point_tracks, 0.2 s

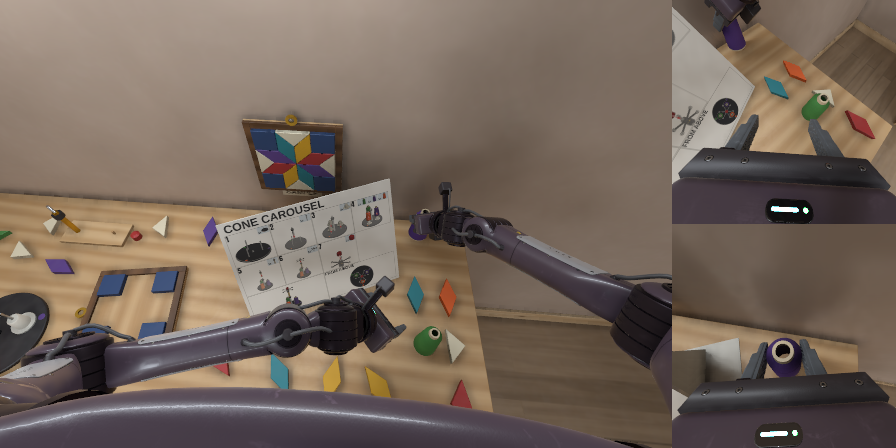R 244 -18 887, -12 -14 98, 98 -14 10, 44. L 110 191 668, 53 13 84, 57 68 -47, 72. Base. Camera 831, 0 -57 -82
0: (439.6, 222.1, 0.769)
1: (409.9, 218.1, 0.884)
2: (431.5, 214.9, 0.890)
10: (360.5, 319.3, 0.568)
11: (400.8, 330.2, 0.646)
12: (373.0, 295.4, 0.689)
base: (0.000, 0.000, 0.000)

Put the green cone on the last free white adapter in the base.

0: (439.7, 222.2, 0.769)
1: (411.7, 217.8, 0.885)
2: (429.9, 215.1, 0.890)
10: (387.6, 322.0, 0.570)
11: (425.4, 335.1, 0.645)
12: (398.3, 298.4, 0.690)
